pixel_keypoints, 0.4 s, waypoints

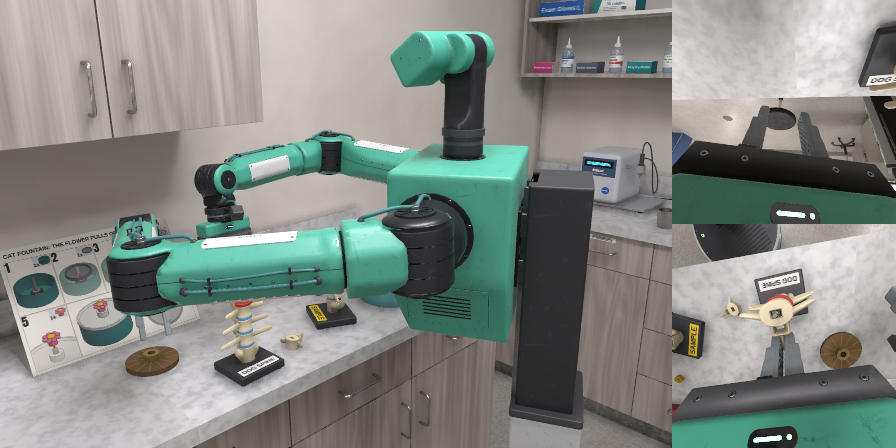R -234 109 1274, 12 98 18, -73 21 -66, 4. L -364 218 1154, 22 96 -15, 90 -14 41, 38. Base. Camera 679, -3 -96 -28

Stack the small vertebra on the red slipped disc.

R386500503398577501392579504 L310573500334655500305664500 B500500500
